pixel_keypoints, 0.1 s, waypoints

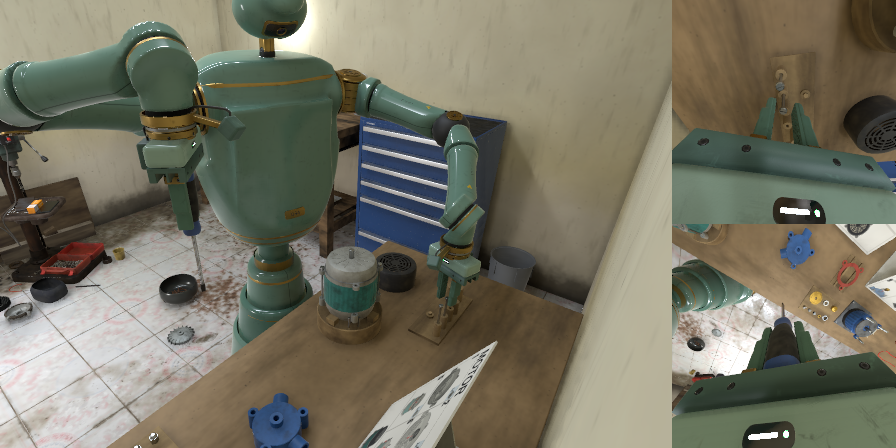R -218 -13 580, -1 88 47, 10 47 -88, 29. L 258 169 914, -1 88 47, -53 -40 75, 24. Base. Camera 676, 1 -88 -47

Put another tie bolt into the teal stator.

R337366501355477494350494509 L617541500606603491612610510
